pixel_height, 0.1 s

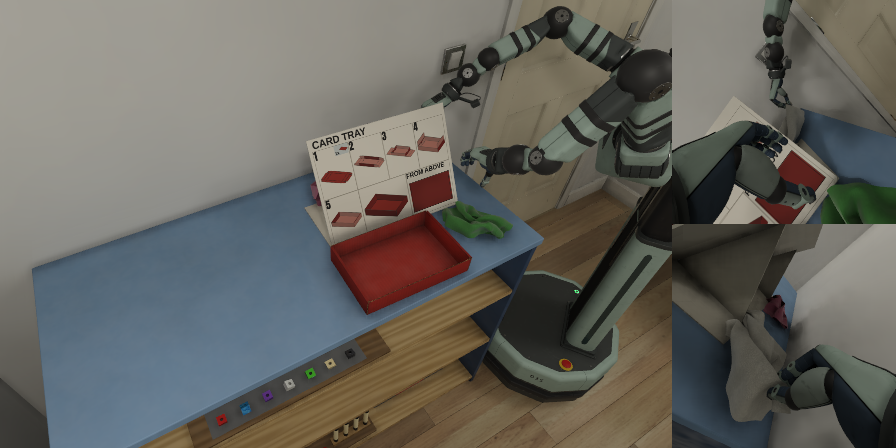R 305 820 1269, -14 99 -4, -94 -14 -31, 0, tips 13 32 105, 18 42 105, 4 39 106, -10 38 102. L 383 759 955, -8 97 25, 31 26 -91, 62, tips 12 -2 105, 18 -76 105, 3 -76 105, -11 -76 102. Base. Camera 911, 0 71 71, 100 0 0

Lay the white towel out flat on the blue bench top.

R428125096500500500500t506541474i496476486m501488492r500501500 L476172152500500500501t500500500i500500500m500500500r500501500 B500500500
